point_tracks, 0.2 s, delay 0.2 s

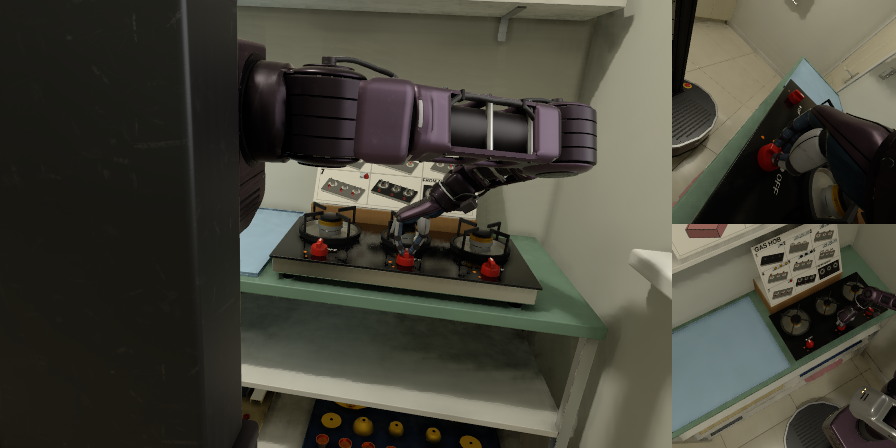R 143 52 877, -12 93 35, -98 -18 12, 5, tips 12 30 104, 19 47 105, 4 47 105, -9 36 47, -18 35 42. Base. Camera 417, 6 -94 -33
0: (416.5, 192.3, 0.835)
1: (411.3, 249.7, 0.875)
2: (399.3, 247.4, 0.878)
3: (0.012, 0.030, 0.104)
4: (0.019, 0.047, 0.105)
5: (0.004, 0.047, 0.105)
6: (-0.009, 0.036, 0.047)
7: (-0.018, 0.035, 0.042)
base: (0.000, 0.000, 0.000)

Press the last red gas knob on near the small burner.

0: (415.6, 197.1, 0.837)
1: (409.4, 253.9, 0.877)
2: (399.7, 252.1, 0.880)
3: (0.013, 0.047, 0.098)
4: (0.018, 0.038, 0.102)
5: (0.004, 0.038, 0.100)
